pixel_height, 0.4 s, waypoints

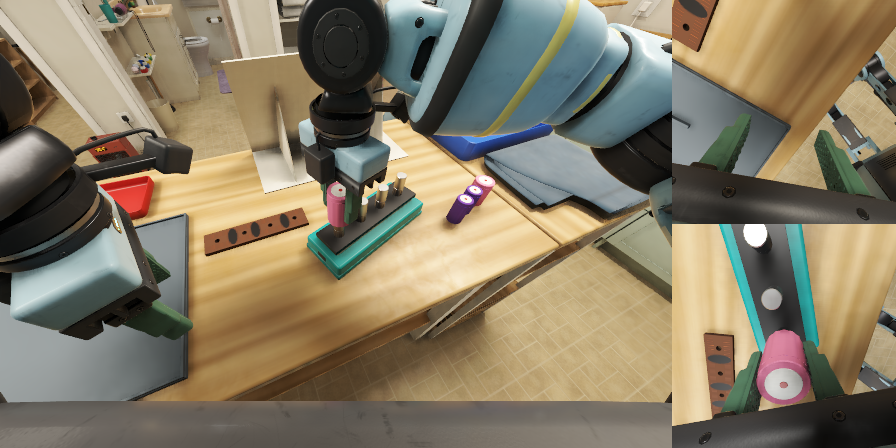R 6 254 244, 0 100 0, 66 1 -75, 39. L -184 237 91, 0 100 0, 66 0 -75, 66. Base. Head 0 51. Camera 383, 0 77 63, 100 0 0

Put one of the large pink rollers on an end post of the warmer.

R339206126500500500494 L164298145
